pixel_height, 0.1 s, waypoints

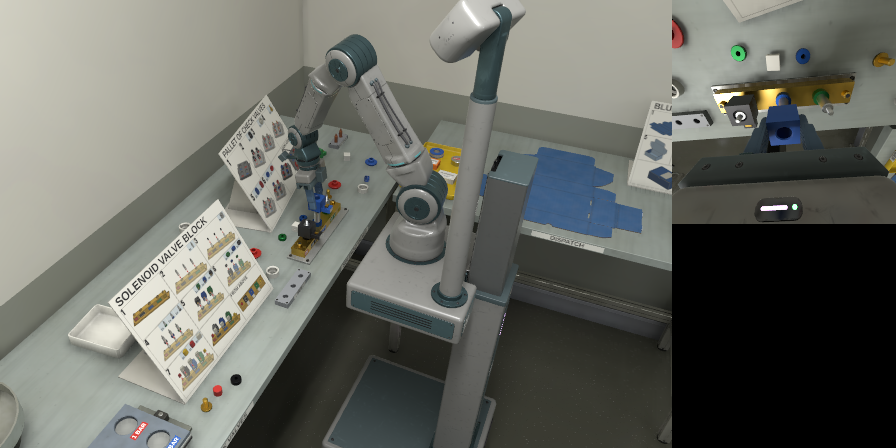R -46 1028 1484, 16 98 -7, 40 0 92, 40. Base. Camera 1148, 1 60 80, 100 -1 0

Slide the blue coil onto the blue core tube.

R315203109500500500488 B500500500
